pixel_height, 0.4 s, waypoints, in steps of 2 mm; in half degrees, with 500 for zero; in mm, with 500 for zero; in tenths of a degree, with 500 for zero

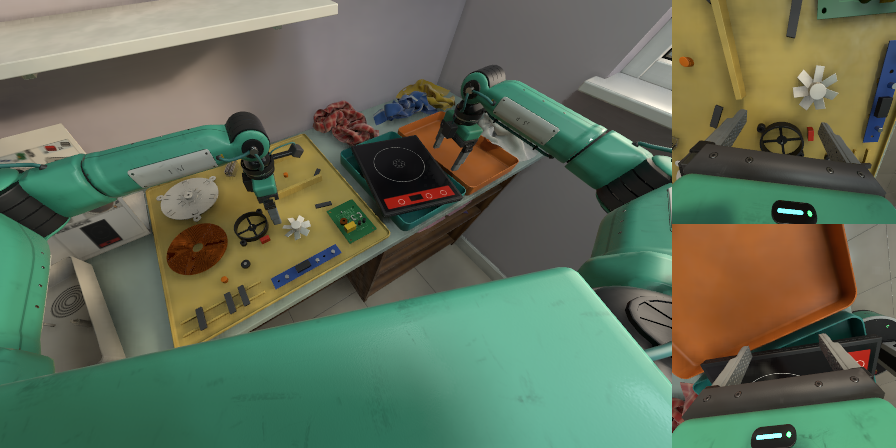R 349 473 574, -1 100 0, 26 0 -96, 100. L -171 479 383, 0 100 1, 29 0 -96, 106. Base. Camera 1358, 0 83 55, 100 0 0

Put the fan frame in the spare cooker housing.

R445154442 L248215431499499500500 B500500500
